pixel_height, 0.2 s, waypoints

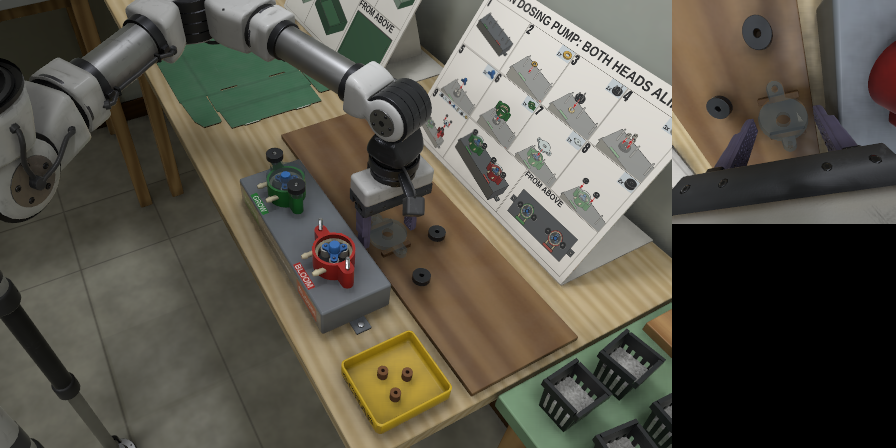R 80 673 612, 0 100 0, -89 0 -46, 72. Base. Camera 706, 0 73 68, 100 0 0

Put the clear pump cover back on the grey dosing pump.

R386229032500500500483 B500500500
